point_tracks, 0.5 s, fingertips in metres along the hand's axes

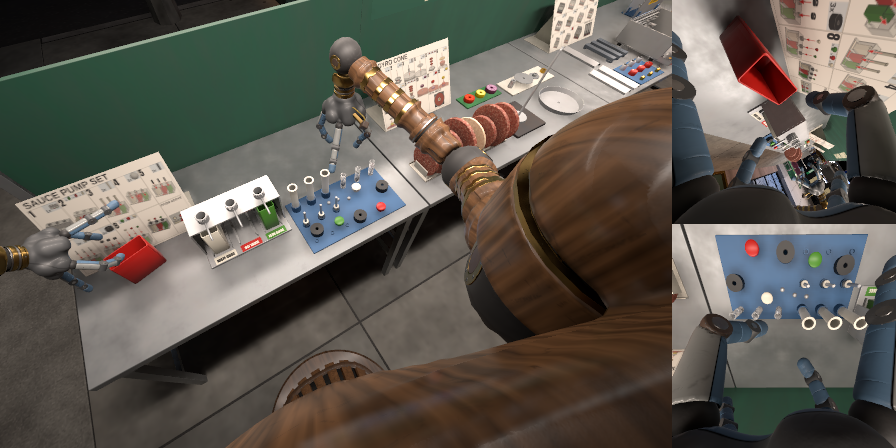R 23 -280 973, 0 51 86, -97 -21 13, 70, tips 0 -45 179, 145 0 159, 0 44 178, -146 0 157. L -676 68 852, 38 -6 92, -81 -50 30, 90, tips 0 55 179, 146 0 158, 0 -55 178, -143 0 160. Base. Camera 1777, 0 -51 -86
0: (342.8, 109.7, 0.870)
1: (354.8, 142.3, 0.967)
2: (329.0, 137.6, 0.978)
3 thumb: (0.000, -0.045, 0.179)
4 index: (0.145, 0.000, 0.159)
5 middle: (0.000, 0.044, 0.178)
6 ring: (-0.146, 0.000, 0.157)
10: (54.0, 252.4, 0.741)
11: (95.4, 236.4, 0.868)
12: (116.8, 256.0, 0.836)
13 thumb: (0.000, 0.055, 0.179)
14 index: (0.146, 0.000, 0.158)
15 middle: (0.000, -0.055, 0.178)
16 ring: (-0.143, 0.000, 0.160)
base: (0.000, 0.000, 0.000)

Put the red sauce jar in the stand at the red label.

0: (343.0, 109.9, 0.871)
1: (355.0, 142.5, 0.968)
2: (329.1, 137.8, 0.979)
3 thumb: (0.000, -0.044, 0.178)
4 index: (0.146, 0.000, 0.158)
6 ring: (-0.145, 0.000, 0.158)
10: (45.0, 257.4, 0.761)
11: (90.4, 241.8, 0.888)
12: (106.6, 264.3, 0.851)
13 thumb: (0.000, 0.054, 0.179)
14 index: (0.146, 0.000, 0.157)
16 ring: (-0.147, 0.000, 0.156)
